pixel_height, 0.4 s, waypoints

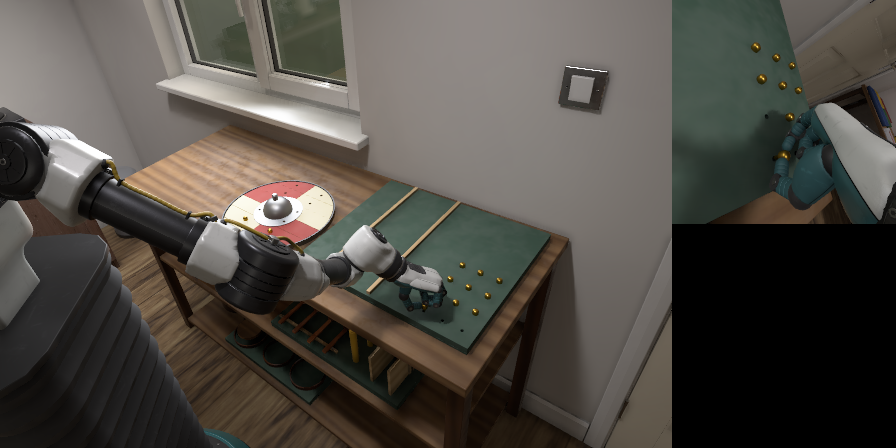R 116 783 693, 9 98 -20, 98 -5 18, 3, tips 18 32 106, 19 58 107, 6 44 67, -10 41 60, -21 41 54. Base. Camera 814, -6 60 79, 99 11 0

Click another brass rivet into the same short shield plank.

R407292058500500500497t500503500i501497499m500500500r500500500l501500500 B500500500
